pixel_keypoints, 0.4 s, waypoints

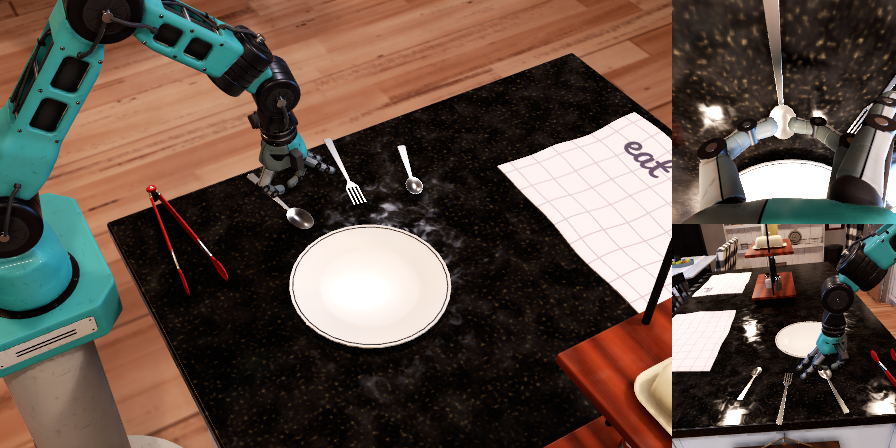R -85 -61 1548, 6 68 73, 78 -49 39, 8, tips 0 -13 108, 19 83 111, 0 10 109, -19 83 111. Camera 1106, -2 -70 -71

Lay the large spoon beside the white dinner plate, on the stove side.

R443369500440455498460438502t500494500i500502497m500508500r500502497
